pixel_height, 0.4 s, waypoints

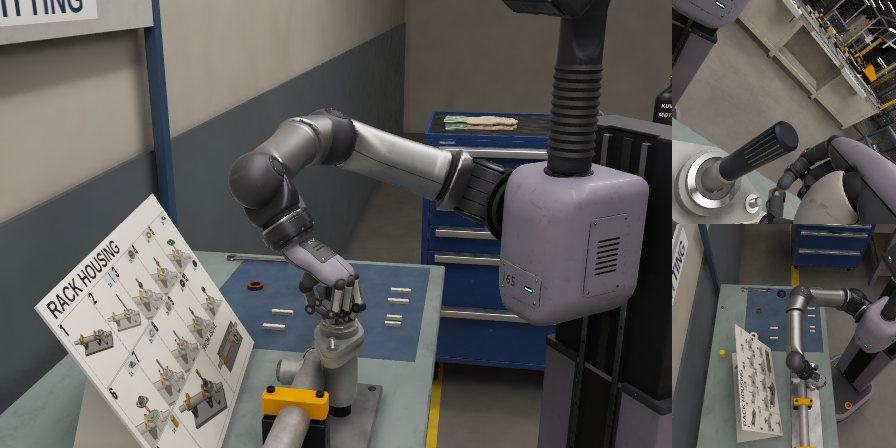R -7 399 808, 0 100 0, 88 0 -48, 3, tips 15 27 90, 15 48 91, 5 37 54, -8 36 48. Base. Camera 572, 0 31 95, 100 1 0

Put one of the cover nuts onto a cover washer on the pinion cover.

R332324170500499500497t500504498i501497498r500499501 B500500500
